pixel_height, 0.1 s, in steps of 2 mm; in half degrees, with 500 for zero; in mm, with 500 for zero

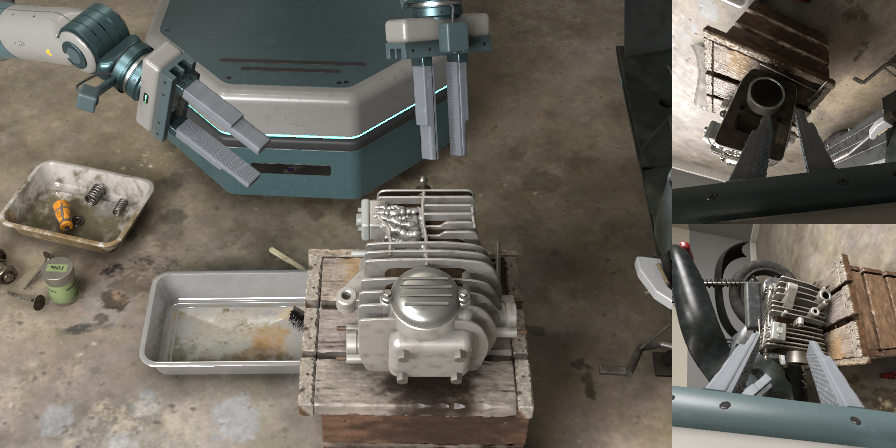R -131 852 979, 77 35 -53, -26 94 24, 64. L 111 884 1027, 4 83 -55, 88 23 42, 32. Camera 1313, -2 70 71, 100 3 0

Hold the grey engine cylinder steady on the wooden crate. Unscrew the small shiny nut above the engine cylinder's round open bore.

R274168218495503477500 L438150212494533472500
